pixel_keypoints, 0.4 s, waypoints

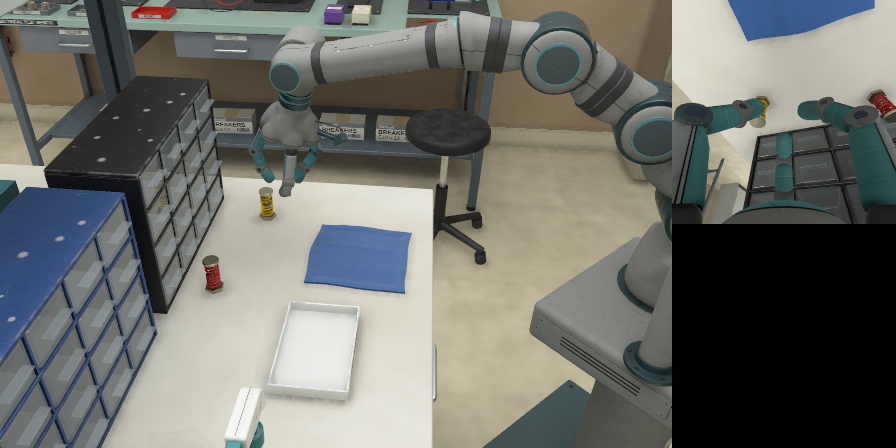R -108 -88 1306, -17 76 63, -78 28 -55, 44, tips 0 -37 177, 26 14 176, -26 15 176. Camera 818, -1 -82 -57

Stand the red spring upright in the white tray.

R437350556443416554416427552t500501502i506503502m495503502
